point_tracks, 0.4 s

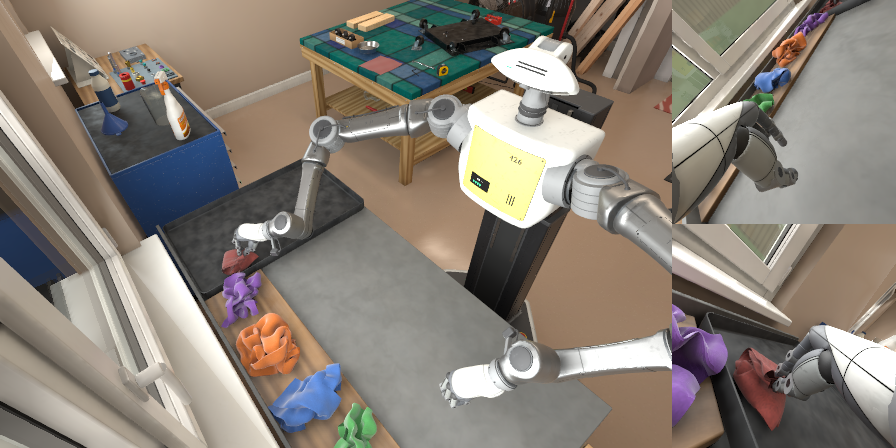R -326 94 1349, -36 59 73, -92 -38 -14, 0, tips 17 40 136, 25 54 136, 5 52 135, -11 46 60. L 297 411 939, 7 69 72, 100 -6 -4, 23, tips 14 -23 134, 17 -79 136, 7 -47 80, -11 -44 72. Base. Camera 1061, -7 -69 -72
0: (247.6, 230.2, 1.262)
1: (243.6, 251.2, 1.351)
2: (238.1, 249.1, 1.348)
3: (0.017, 0.040, 0.136)
4: (0.025, 0.054, 0.136)
5: (0.005, 0.052, 0.135)
6: (-0.011, 0.046, 0.060)
10: (466.9, 372.6, 0.853)
11: (467.4, 393.0, 0.939)
12: (449.3, 393.8, 0.940)
13: (0.014, -0.023, 0.134)
14: (0.017, -0.079, 0.136)
15: (0.007, -0.047, 0.080)
16: (-0.011, -0.044, 0.072)
base: (0.000, 0.000, 0.000)

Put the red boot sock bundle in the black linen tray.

0: (249.9, 232.7, 1.269)
1: (244.8, 253.1, 1.357)
2: (239.4, 250.9, 1.354)
3: (0.019, 0.067, 0.125)
4: (0.022, 0.041, 0.131)
5: (0.006, 0.042, 0.130)
6: (-0.011, 0.045, 0.061)
10: (467.0, 372.6, 0.853)
11: (467.5, 392.9, 0.939)
12: (449.2, 393.7, 0.940)
15: (0.006, -0.047, 0.081)
16: (-0.011, -0.044, 0.071)
